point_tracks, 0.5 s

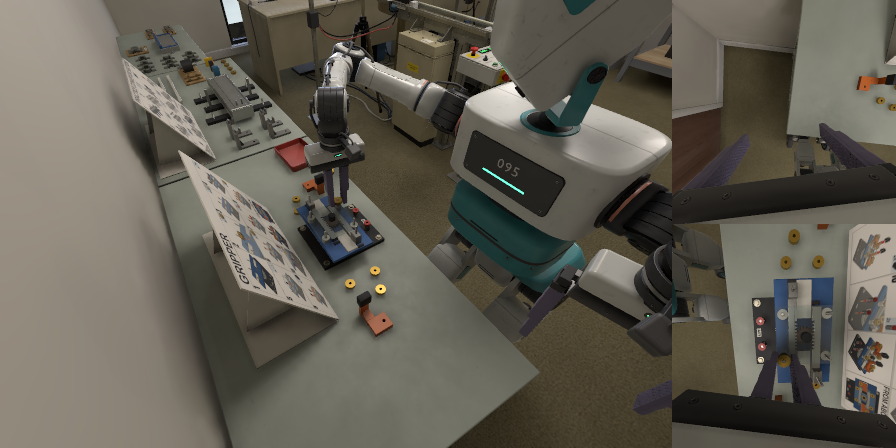R 4 -64 822, 5 68 73, -94 28 -20, 23. L 324 180 418, 5 68 73, -70 -50 51, 128. Base. Camera 651, -5 -68 -73
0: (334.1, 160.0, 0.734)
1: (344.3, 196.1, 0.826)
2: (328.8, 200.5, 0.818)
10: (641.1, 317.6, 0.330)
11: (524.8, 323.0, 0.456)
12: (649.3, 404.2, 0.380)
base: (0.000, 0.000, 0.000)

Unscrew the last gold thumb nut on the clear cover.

0: (333.8, 159.8, 0.735)
1: (336.9, 195.5, 0.829)
2: (335.7, 200.7, 0.816)
10: (640.9, 317.4, 0.331)
11: (524.7, 322.9, 0.456)
12: (649.2, 404.0, 0.380)
